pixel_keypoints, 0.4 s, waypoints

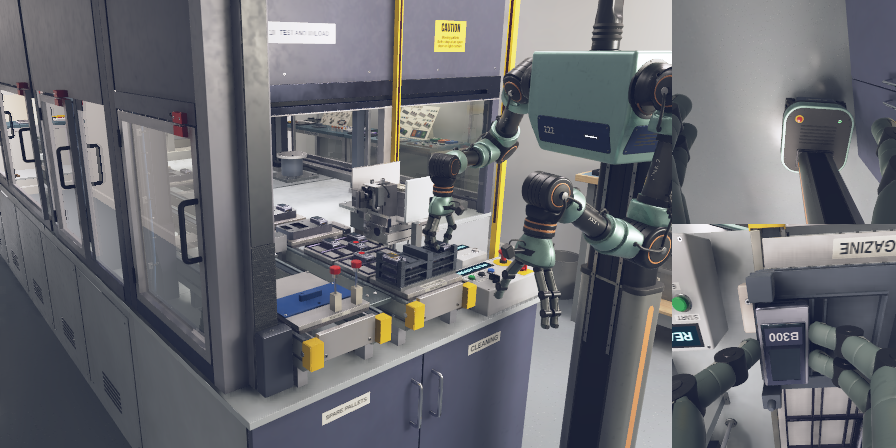R 312 56 1731, 0 96 29, -79 18 -59, 33, tips 0 -25 145, 12 25 146, -12 25 146. L 375 164 1155, -12 97 23, -40 -26 88, 126, tips 0 75 145, 12 -74 147, -12 -74 147. Base. Camera 798, 0 -96 -29

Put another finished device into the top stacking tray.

R597453500604507504587514497t500487500i500513500m500513500 L696534501 B500500500
